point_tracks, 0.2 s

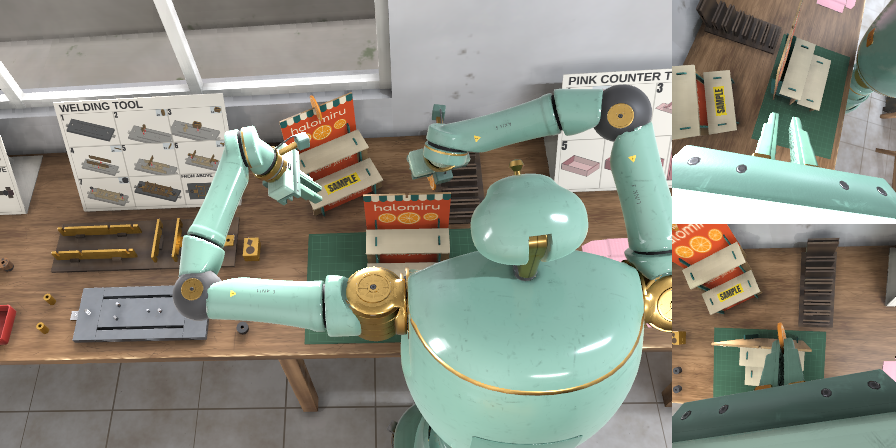R 198 -112 1457, 0 15 99, 97 -25 4, 3. L -44 -65 1473, 63 37 68, 6 85 -52, 16. Base. Camera 1507, -10 -51 -86
0: (438.9, 155.2, 1.338)
1: (425.0, 170.5, 1.457)
2: (435.6, 167.8, 1.458)
10: (274.9, 167.6, 1.391)
11: (314.4, 199.1, 1.464)
12: (313.6, 185.1, 1.483)
base: (0.000, 0.000, 0.000)

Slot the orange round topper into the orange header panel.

0: (421.9, 160.5, 1.329)
1: (413.1, 174.1, 1.448)
2: (422.8, 172.9, 1.448)
10: (274.8, 167.6, 1.391)
11: (314.4, 199.1, 1.464)
12: (313.7, 185.0, 1.483)
